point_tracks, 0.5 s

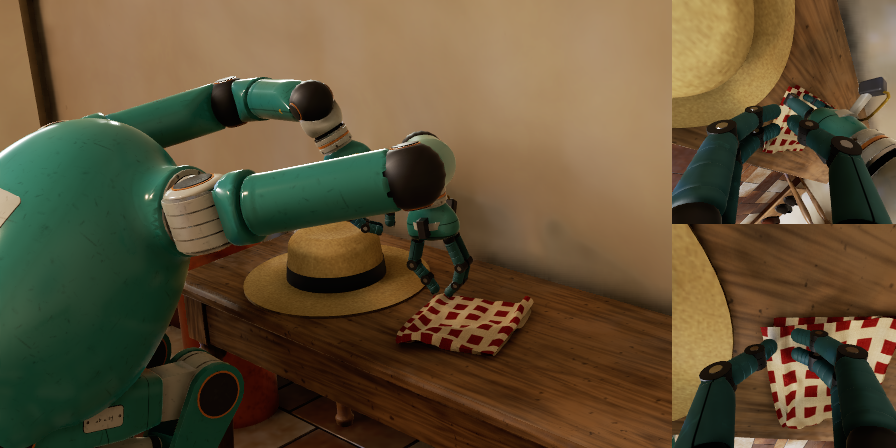R 180 104 1892, 18 94 30, 87 -1 -49, 14, tips 0 -16 145, 12 16 146, -12 15 146. L 78 -4 1893, 51 84 18, 86 -47 -19, 6, tips 0 12 146, 12 -11 147, -12 -11 147. Camera 1243, -8 -94 -34
0: (430.9, 217.7, 1.856)
1: (432.4, 284.2, 1.900)
2: (451.0, 284.6, 1.883)
3: (0.000, -0.016, 0.145)
4: (0.012, 0.016, 0.146)
5: (-0.012, 0.015, 0.146)
10: (345.2, 159.9, 1.871)
11: (387.7, 216.9, 1.890)
12: (374.3, 224.2, 1.895)
13: (0.000, 0.012, 0.146)
14: (0.012, -0.011, 0.147)
15: (-0.012, -0.011, 0.147)

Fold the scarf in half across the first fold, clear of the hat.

0: (430.4, 221.4, 1.859)
1: (431.1, 287.8, 1.904)
2: (451.1, 288.3, 1.885)
3: (0.000, -0.018, 0.145)
4: (0.012, 0.017, 0.146)
5: (-0.012, 0.016, 0.146)
10: (345.3, 160.0, 1.871)
11: (387.7, 217.0, 1.890)
12: (374.3, 224.4, 1.895)
13: (0.000, 0.012, 0.145)
14: (0.012, -0.012, 0.147)
15: (-0.012, -0.011, 0.146)
